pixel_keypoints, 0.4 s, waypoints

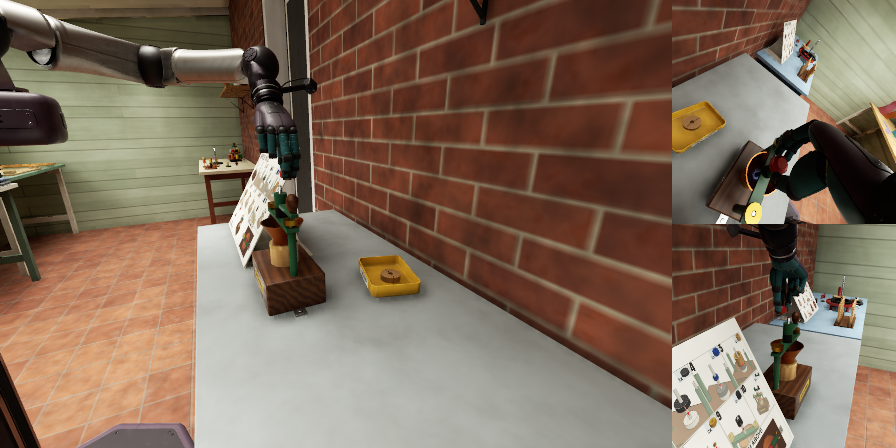R -102 -111 617, 1 95 33, 38 30 -87, 22, tips 15 27 124, 24 64 126, 7 64 125, -10 42 56, -22 41 51. Base. Camera 348, -2 -95 -31

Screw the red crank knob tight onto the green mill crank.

R437327479439421464444423490t501511497i499492498m500496499r500500500l500500500 B500500500
